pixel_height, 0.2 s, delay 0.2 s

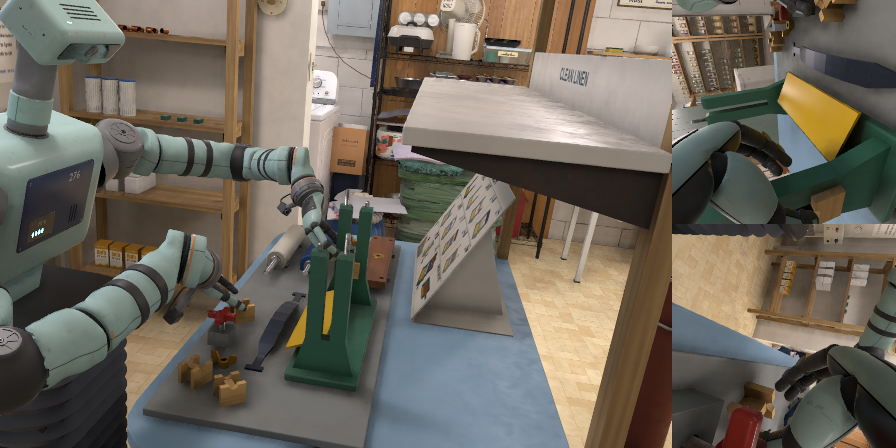R -142 453 935, 64 68 36, -50 0 87, 42, tips 13 12 104, 18 66 105, 4 67 105. L 35 377 1019, 72 68 -14, 19 0 98, 45, tips 12 -10 104, 17 -68 105, 3 -68 105. Base. Camera 504, 2 30 95, 100 -8 0

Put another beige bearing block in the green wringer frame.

R237307033500500500501t500499500i500500500m500500500 L328240143500500500501t500500500i500500500m500500500
